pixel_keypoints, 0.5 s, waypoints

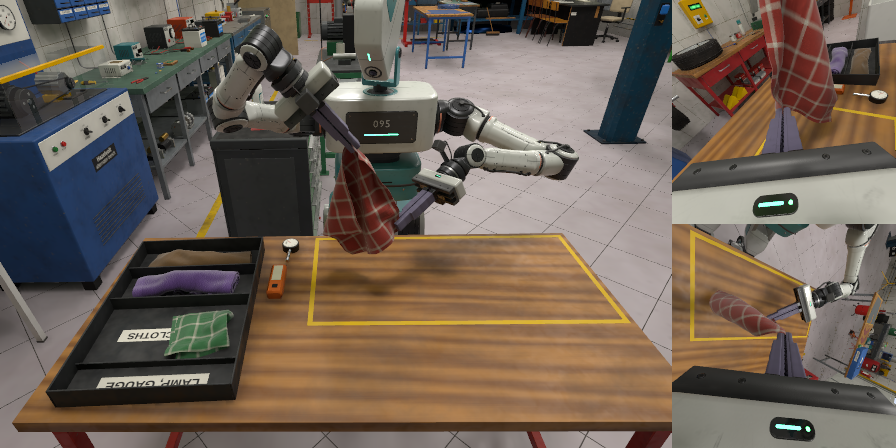R 34 -168 870, 65 57 49, 75 -58 -32, 2. L 150 -1 985, -73 65 -22, -53 -32 79, 2. Base. Camera 1535, -2 -85 -53

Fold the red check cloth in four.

R472335506509400494514392498 L610431457579492471583493475 B500500500
